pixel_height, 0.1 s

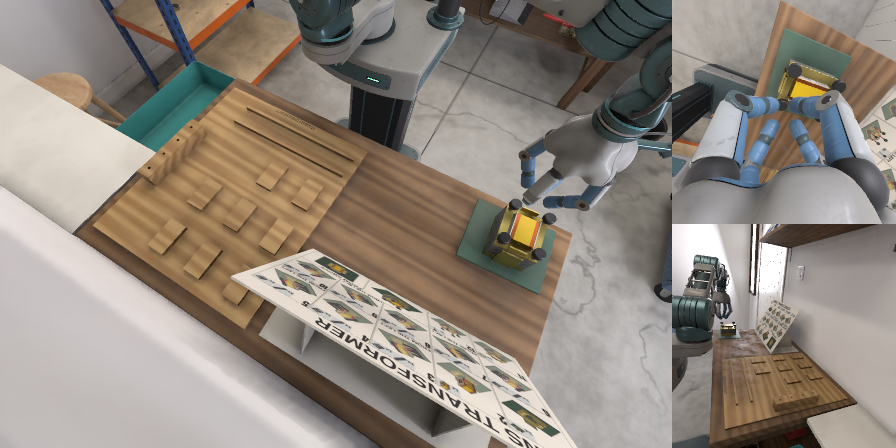R 359 473 286, 0 100 0, -81 0 -58, 26, tips 0 -22 158, 23 0 157, 0 23 158, -23 0 157. Base. Camera 617, 1 91 42, 100 -1 0

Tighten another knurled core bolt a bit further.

R542191143500456500499t500500499i500500500m500501500r500500500 B500500500
